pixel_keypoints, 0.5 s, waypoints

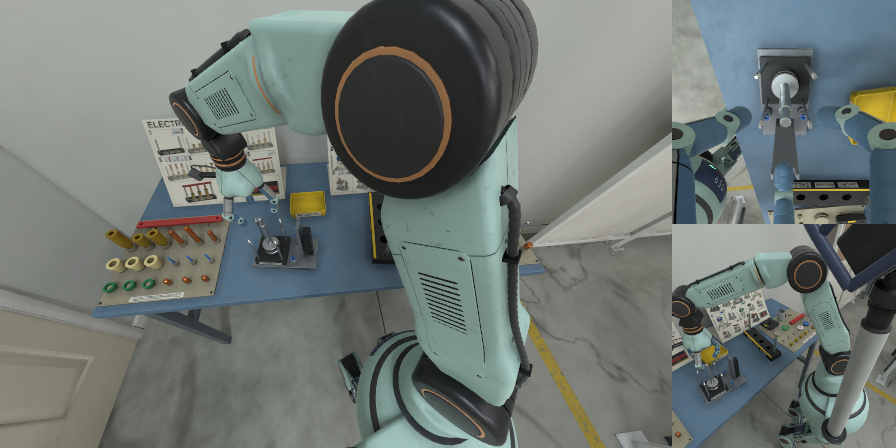R -203 -33 558, 0 58 81, 53 -69 49, 62, tips 0 -39 146, 34 19 147, -34 19 146. Base. Head -24 54. Camera 1520, 0 -58 -81

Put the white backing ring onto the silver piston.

R488398562476467559502443544t500500500i501500500m499500500
